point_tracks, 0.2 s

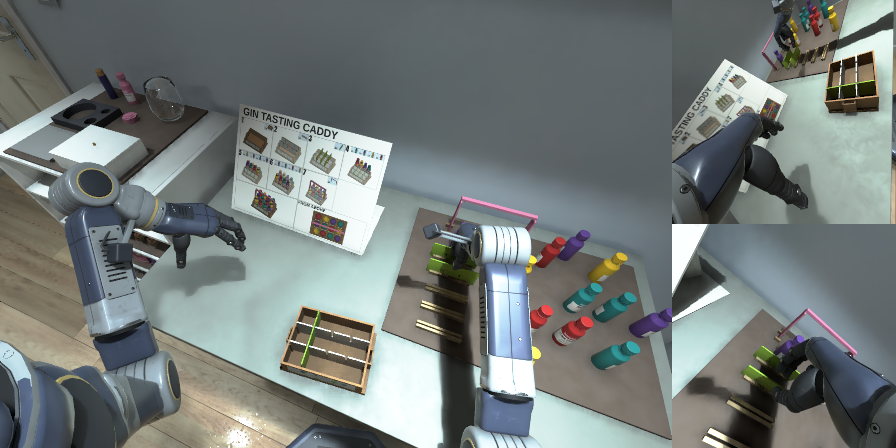R 277 79 719, -1 63 78, 34 -73 60, 20, tips 15 29 124, 23 64 125, 7 64 126, -10 40 66, -22 39 59. L -249 60 631, 0 63 78, -92 30 -25, 96, tips 15 12 123, 21 -106 124, 4 -106 125, -13 -107 122, -28 -104 102. Base. Camera 710, 0 -63 -78
0: (474.8, 224.9, 0.626)
1: (455.2, 264.8, 0.708)
2: (457.0, 250.8, 0.731)
3: (0.015, 0.029, 0.124)
4: (0.023, 0.064, 0.125)
5: (0.007, 0.064, 0.126)
6: (-0.010, 0.040, 0.066)
7: (-0.022, 0.039, 0.059)
10: (189.1, 213.5, 0.538)
11: (180.4, 262.4, 0.616)
12: (239.4, 243.5, 0.645)
13: (0.015, 0.012, 0.123)
14: (0.021, -0.106, 0.124)
15: (0.004, -0.106, 0.125)
16: (-0.013, -0.107, 0.122)
17: (-0.028, -0.104, 0.102)
base: (0.000, 0.000, 0.000)

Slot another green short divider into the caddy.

0: (474.0, 229.4, 0.643)
1: (455.1, 267.8, 0.724)
2: (457.6, 254.2, 0.748)
5: (0.007, 0.065, 0.126)
10: (188.8, 213.6, 0.538)
11: (180.2, 262.5, 0.616)
12: (239.2, 243.6, 0.645)
